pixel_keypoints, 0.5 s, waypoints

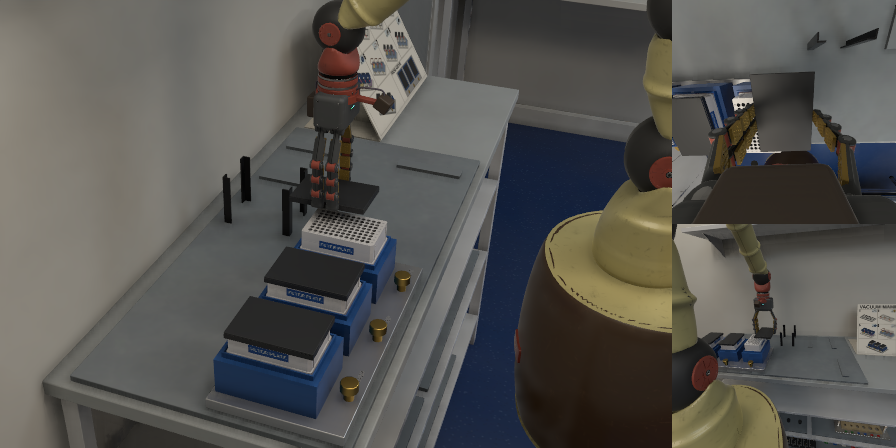R -1 -63 1447, -2 87 50, 33 -47 82, 89. Base. Camera 1752, 3 -85 -53

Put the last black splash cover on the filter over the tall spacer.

R511371467498492467519452467 B500500500
